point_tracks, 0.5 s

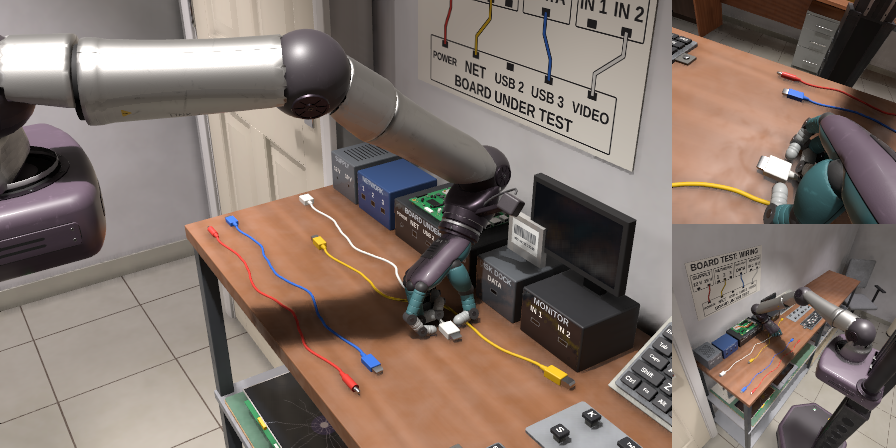R 154 154 1058, 20 97 13, -91 23 -33, 16, tips 17 25 106, 17 69 107, 6 43 74, -10 40 66, -22 39 60. Base. Camera 637, -5 -88 -47
0: (429.3, 249.8, 1.042)
1: (456.2, 328.8, 1.064)
2: (433.9, 336.1, 1.052)
3: (0.017, 0.025, 0.106)
4: (0.017, 0.069, 0.107)
5: (0.006, 0.043, 0.074)
6: (-0.010, 0.040, 0.066)
7: (-0.022, 0.039, 0.060)
base: (0.000, 0.000, 0.000)

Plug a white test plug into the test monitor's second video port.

0: (429.1, 250.4, 1.042)
1: (453.0, 330.4, 1.062)
2: (436.1, 335.8, 1.053)
3: (0.017, 0.028, 0.107)
4: (0.018, 0.060, 0.108)
6: (-0.011, 0.040, 0.066)
7: (-0.021, 0.039, 0.060)
